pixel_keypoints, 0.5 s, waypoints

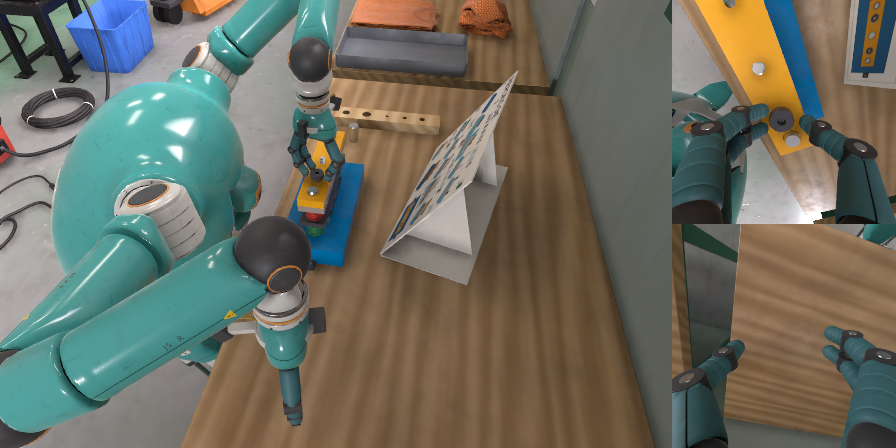R -56 195 610, 1 71 70, -13 -69 71, 86, tips 0 -52 145, 12 51 147, -12 51 147. L -36 -108 956, 3 71 71, 81 39 -43, 33, tips 0 25 146, 12 -24 146, -12 -25 147. Base. Camera 784, -1 -70 -71

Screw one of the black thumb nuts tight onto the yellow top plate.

R447647500459787498453669503t500500500i500500500m500500500 L478342501494411523468425480t500500500i500500500m500500500 B500500500
